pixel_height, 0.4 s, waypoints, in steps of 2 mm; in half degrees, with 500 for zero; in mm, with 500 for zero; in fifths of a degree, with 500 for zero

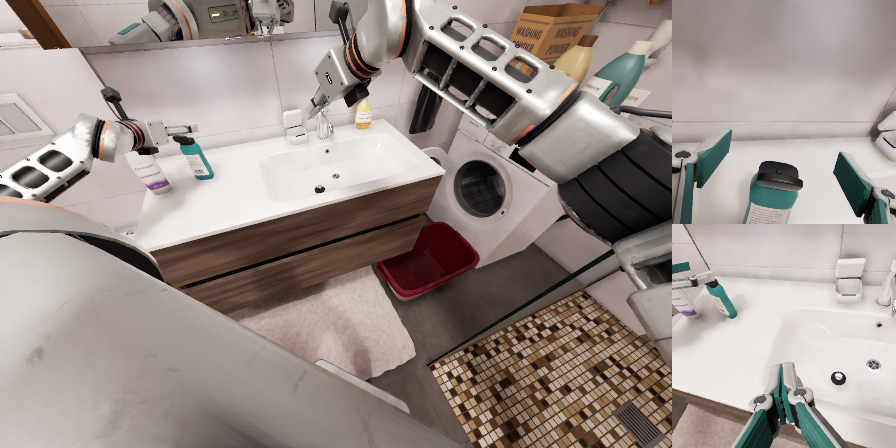R -58 219 547, -54 66 52, 70 0 72, 0. L -500 326 684, -4 36 93, 100 0 4, 105. Head 24 49. Camera 1364, 0 75 66, 100 0 0

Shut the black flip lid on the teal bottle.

R310110573 L195154462501500500496
